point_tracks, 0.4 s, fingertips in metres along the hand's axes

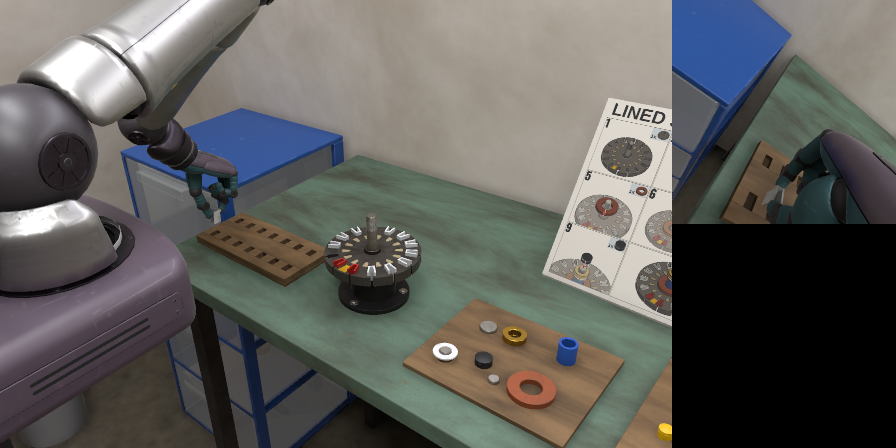R -225 -29 1151, 5 88 48, 70 -37 61, 4, tips 15 33 124, 16 61 125, 6 43 72, -10 40 64, -21 39 58. Base. Camera 592, -6 -87 -48
0: (204.4, 147.3, 1.094)
1: (208.8, 209.9, 1.144)
2: (219.2, 205.3, 1.158)
3 thumb: (0.015, 0.033, 0.124)
4 index: (0.016, 0.061, 0.125)
5 middle: (0.006, 0.043, 0.072)
6 ring: (-0.010, 0.040, 0.064)
7 little: (-0.021, 0.039, 0.058)
base: (0.000, 0.000, 0.000)

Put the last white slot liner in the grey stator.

0: (243.9, 131.8, 1.011)
1: (241.8, 200.3, 1.059)
2: (252.4, 197.9, 1.069)
3 thumb: (0.016, 0.047, 0.120)
4 index: (0.018, 0.049, 0.121)
5 middle: (0.007, 0.043, 0.068)
6 ring: (-0.010, 0.040, 0.059)
7 little: (-0.020, 0.039, 0.055)
